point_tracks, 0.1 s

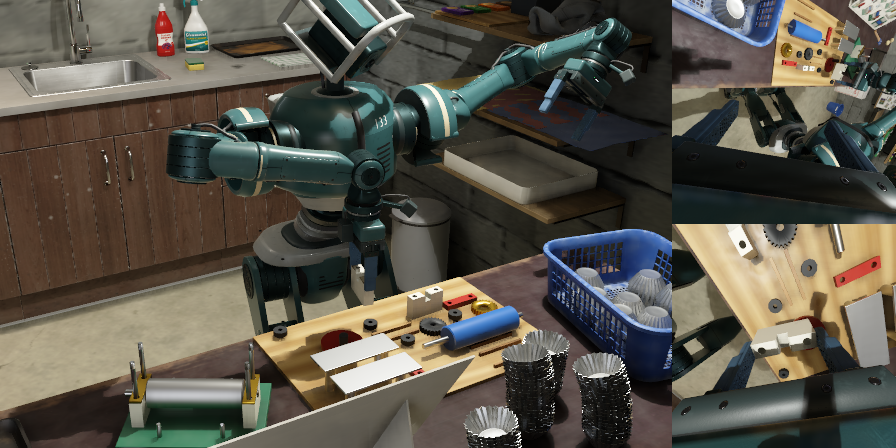R 50 94 1500, 0 91 42, 29 40 -87, 75. L 478 -217 1688, -51 86 1, -72 -42 -55, 110. Base. Camera 851, 0 -91 -42
0: (362.4, 214.5, 1.450)
1: (353.6, 261.5, 1.542)
2: (369.8, 284.6, 1.459)
10: (590.0, 71.6, 1.687)
11: (543.3, 105.0, 1.652)
12: (578.1, 135.3, 1.723)
base: (0.000, 0.000, 0.000)

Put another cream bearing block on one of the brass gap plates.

0: (343.2, 217.8, 1.401)
1: (337.5, 267.5, 1.489)
2: (348.8, 289.3, 1.413)
10: (590.0, 71.6, 1.687)
11: (543.3, 105.1, 1.652)
12: (578.1, 135.3, 1.723)
base: (0.000, 0.000, -0.001)
